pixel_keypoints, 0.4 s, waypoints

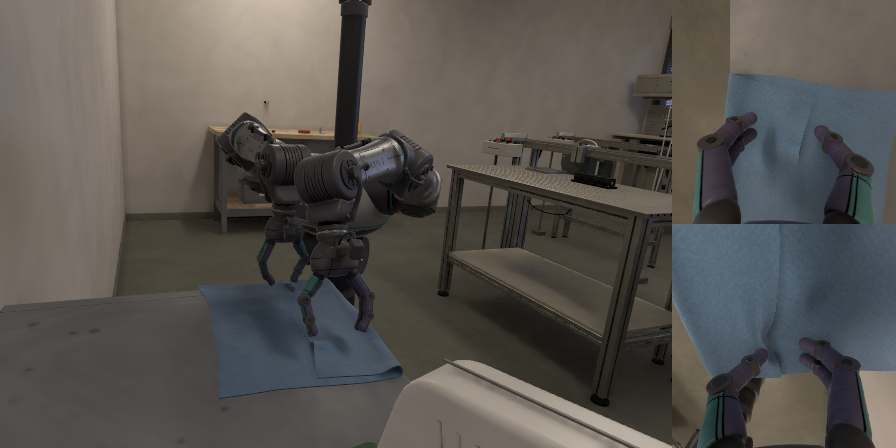R -83 81 742, -6 97 23, -95 2 -31, 25, tips 0 -19 96, 8 18 97, -8 17 97. L 3 116 556, 7 99 -11, -95 3 -32, 47, tips 0 31 96, 8 -27 97, -8 -27 97. Camera 1193, 6 -97 -24

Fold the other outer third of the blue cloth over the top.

R423442483435558479402560475t500500500i500499500m500500500 L458483519438633492484631461t500496500i500508499m500509499
